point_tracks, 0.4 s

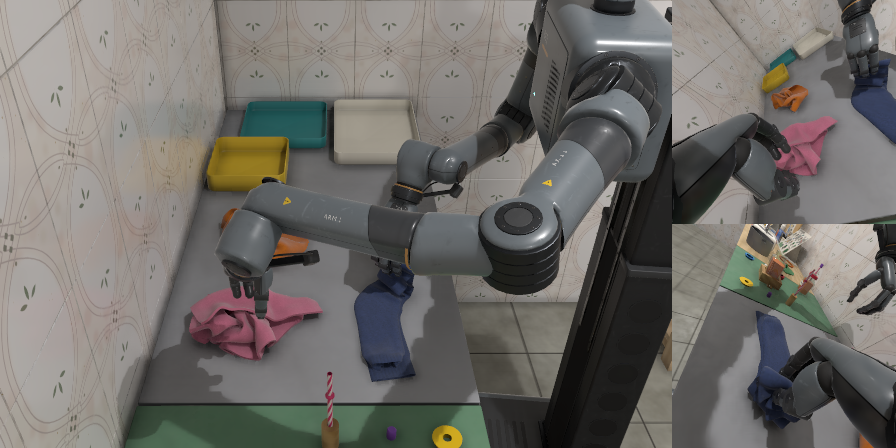R 124 87 1344, 0 81 58, -52 50 -69, 3, tips 18 36 123, 24 55 124, 6 55 125, -13 49 121. L -128 125 1089, 0 81 58, 24 57 -79, 36, tips 17 -21 123, 26 -73 125, 6 -73 125, -15 -73 121. Base. Camera 1734, 0 -82 -58
0: (399.0, 217.6, 1.274)
1: (398.3, 262.7, 1.352)
2: (393.3, 268.8, 1.336)
3: (0.018, 0.036, 0.123)
4: (0.024, 0.055, 0.124)
5: (0.006, 0.055, 0.125)
6: (-0.013, 0.049, 0.121)
10: (251.8, 240.7, 1.019)
11: (259.8, 310.1, 1.067)
12: (254.8, 287.9, 1.111)
13: (0.017, -0.021, 0.123)
14: (0.026, -0.073, 0.125)
15: (0.006, -0.073, 0.125)
16: (-0.015, -0.073, 0.121)
base: (0.000, 0.000, 0.000)

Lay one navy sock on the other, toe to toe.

0: (397.3, 217.4, 1.268)
1: (396.4, 263.0, 1.345)
2: (392.1, 268.5, 1.331)
3: (0.021, 0.064, 0.110)
4: (0.023, 0.037, 0.117)
5: (0.006, 0.046, 0.121)
10: (251.8, 240.8, 1.019)
11: (259.8, 310.1, 1.067)
12: (254.8, 287.9, 1.111)
14: (0.026, -0.072, 0.125)
